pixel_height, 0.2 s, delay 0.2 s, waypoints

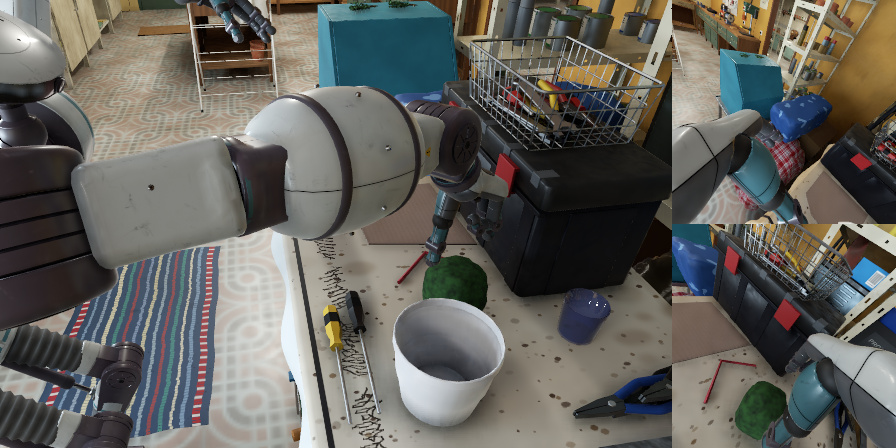R 208 481 624, 0 100 0, 84 0 54, 70, tips 22 -6 153, 22 116 156, 8 54 93. L -180 283 1109, 67 65 -36, -33 -17 -93, 119, tips 21 13 152, 30 -130 154, 6 -130 154. Camera 648, 0 58 81, 100 0 0

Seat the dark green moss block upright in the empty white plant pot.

R458269107501502500492t500508502i500499500m500500499 L252032365
